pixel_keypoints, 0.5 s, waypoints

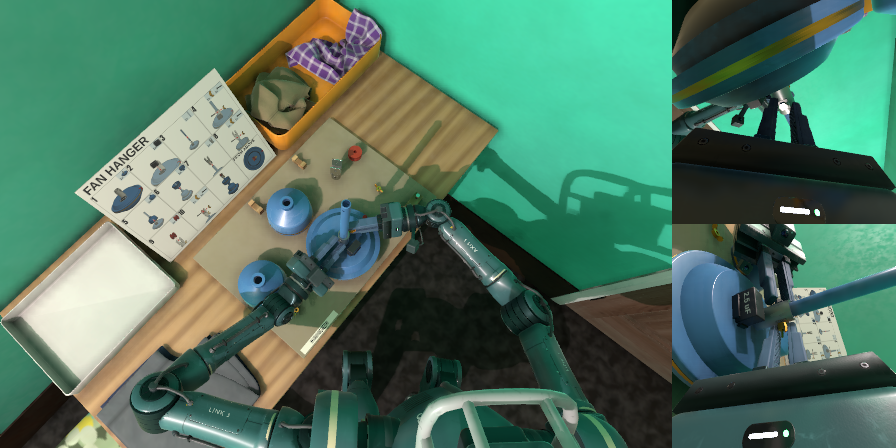R 41 9 986, -98 16 6, -12 -41 -91, 12. L 2 49 971, 66 -72 22, -61 -68 -41, 18. Base. Camera 1059, 0 -30 -95

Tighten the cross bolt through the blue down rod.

R563492500516507495515501505 L467583500497525504502533497 B500500500
